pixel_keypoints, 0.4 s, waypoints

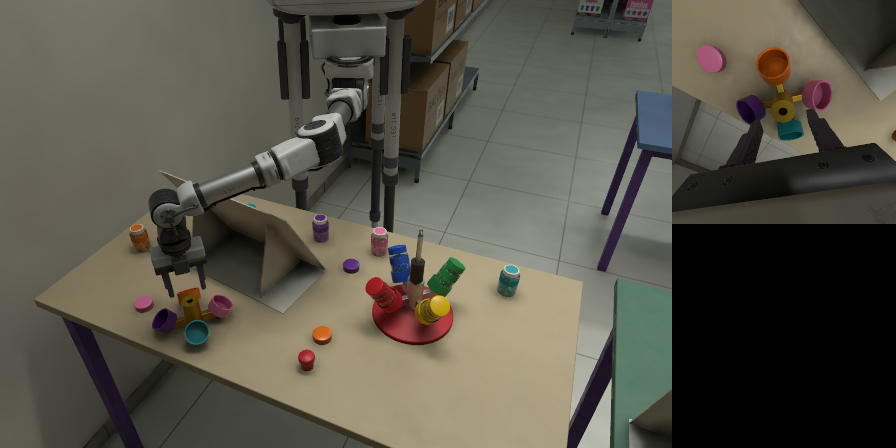R -348 147 1171, 1 80 59, 93 -23 29, 62. Base. Camera 926, -2 -81 -59

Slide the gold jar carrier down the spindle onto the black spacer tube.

R346561529336625527374611528 B500500500
